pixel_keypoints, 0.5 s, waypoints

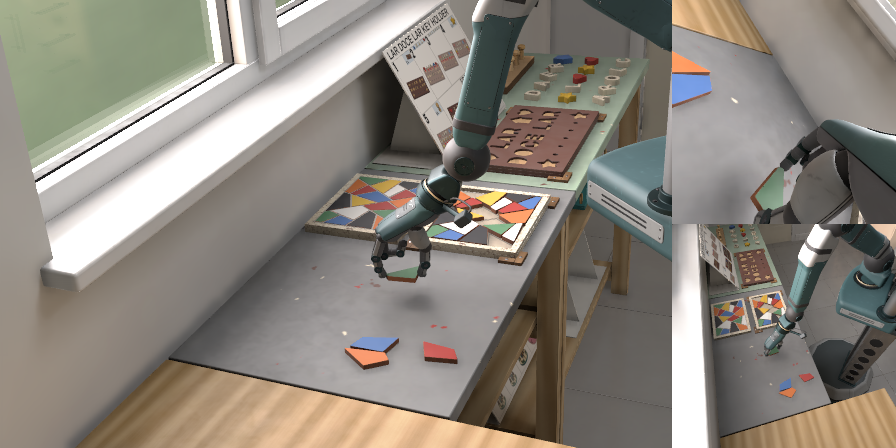R 112 80 1669, 8 84 53, -99 3 11, 33, tips 14 13 125, 15 80 126, 6 43 69. Base. Camera 866, -8 -89 -44

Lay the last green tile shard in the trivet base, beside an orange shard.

R597408595610493589592489594t500504500i501497500m500500500 B500500500
